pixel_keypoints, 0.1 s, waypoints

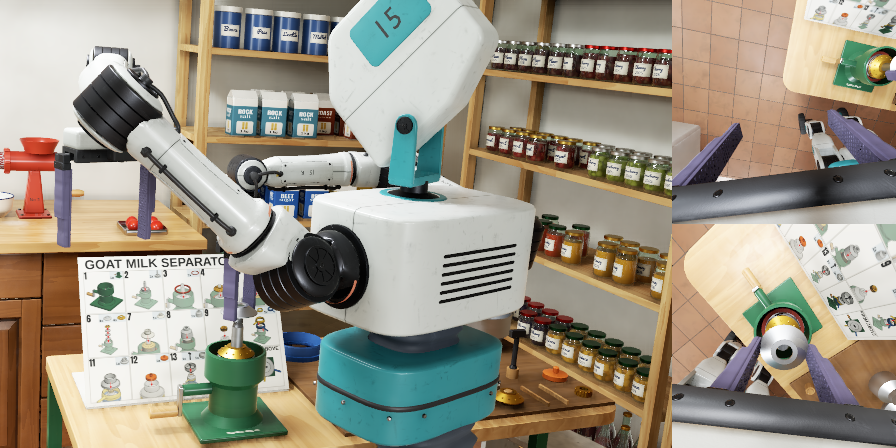R -180 159 1678, -7 98 20, 35 -16 92, 67. L -361 17 1401, -8 98 20, 72 -8 69, 128. Base. Camera 1530, 8 -98 -20

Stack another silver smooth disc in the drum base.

R405539501392640502411624499 L274401500312509500227521500 B499500500
